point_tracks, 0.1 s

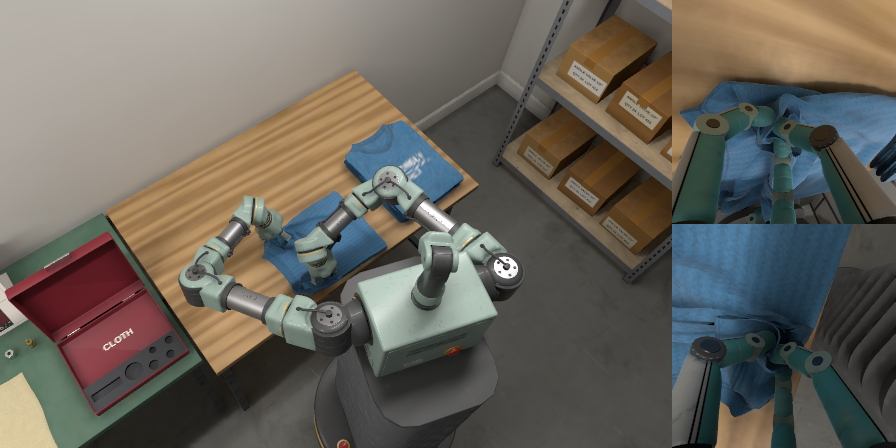R -26 149 1758, 18 35 92, 40 83 -39, 14, tips 0 -17 143, -9 -5 140, -16 8 143. L -180 29 1822, 25 28 93, 9 -96 27, 12, tips 0 -5 144, 15 -10 143, -15 -11 144. Base. Camera 2445, 2 -50 -87
0: (318.6, 259.9, 1.647)
1: (324.5, 266.1, 1.765)
2: (328.8, 275.6, 1.751)
3: (0.000, -0.017, 0.143)
4: (-0.009, -0.005, 0.140)
5: (-0.016, 0.008, 0.143)
10: (265.8, 221.3, 1.711)
11: (279.9, 227.2, 1.826)
12: (278.8, 236.7, 1.818)
13: (0.000, -0.005, 0.144)
14: (0.015, -0.010, 0.143)
15: (-0.015, -0.011, 0.144)
base: (0.000, 0.000, 0.000)

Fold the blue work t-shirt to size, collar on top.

0: (318.6, 259.8, 1.647)
1: (324.9, 266.9, 1.763)
2: (328.4, 274.7, 1.752)
3: (0.000, -0.025, 0.144)
4: (0.013, 0.008, 0.144)
5: (-0.019, 0.011, 0.143)
10: (265.9, 221.2, 1.711)
11: (279.9, 227.8, 1.826)
12: (278.9, 235.9, 1.818)
13: (0.000, 0.019, 0.146)
14: (0.019, -0.011, 0.143)
15: (-0.018, -0.011, 0.143)
